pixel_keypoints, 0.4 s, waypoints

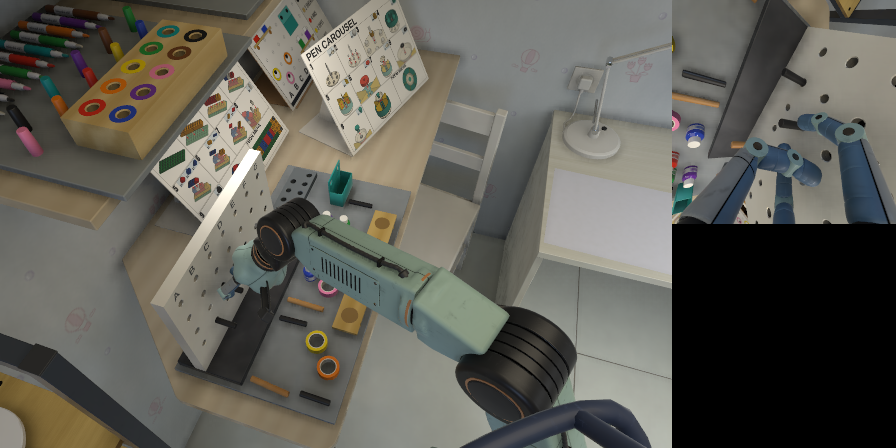R -174 114 908, -43 43 80, -84 -51 -18, 38, tips 0 28 102, 23 13 146, -23 13 147. Camera 938, -4 -62 -78

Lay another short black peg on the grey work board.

R420561519416606518387581516t500500500i501499500m500500500
